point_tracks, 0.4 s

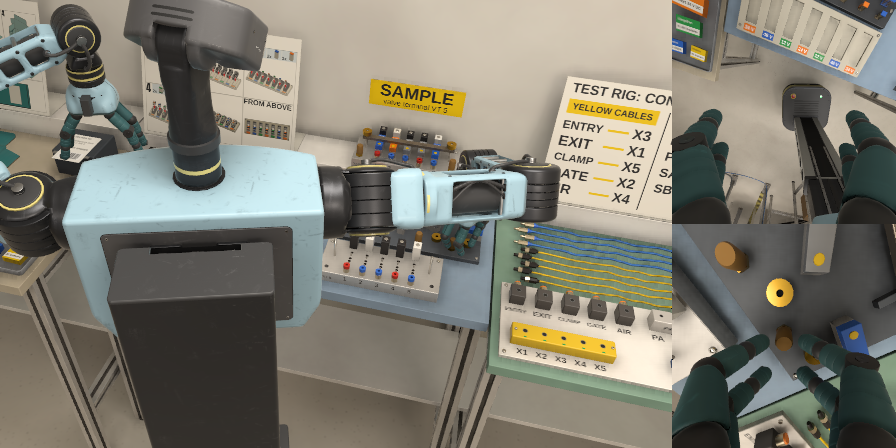R 288 43 1427, -4 75 66, 68 -46 57, 26, tips 18 -21 131, 19 21 131, -19 21 131, -19 -21 131. L -426 -143 1127, -4 75 66, 99 -4 11, 112, tips 19 66 131, 19 -66 131, -19 -66 131, -19 66 131. Base. Camera 992, 4 -75 -66
0: (468.6, 201.6, 1.348)
1: (453.3, 246.4, 1.414)
2: (464.5, 237.1, 1.440)
3: (0.018, -0.021, 0.131)
4: (0.019, 0.021, 0.131)
5: (-0.019, 0.021, 0.131)
6: (-0.019, -0.021, 0.131)
10: (88.7, 86.4, 1.048)
11: (140.1, 144.1, 1.134)
12: (65.8, 146.2, 1.120)
13: (0.019, 0.066, 0.131)
14: (0.019, -0.066, 0.131)
15: (-0.019, -0.066, 0.131)
16: (-0.019, 0.066, 0.131)
base: (0.000, 0.000, 0.000)

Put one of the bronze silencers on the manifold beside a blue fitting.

0: (468.7, 202.5, 1.349)
1: (454.7, 246.0, 1.418)
2: (463.3, 238.9, 1.438)
3: (0.018, -0.014, 0.131)
4: (0.019, 0.014, 0.131)
5: (-0.019, 0.016, 0.131)
6: (-0.019, -0.016, 0.131)
10: (88.6, 86.4, 1.048)
11: (140.1, 144.1, 1.134)
12: (65.9, 146.2, 1.120)
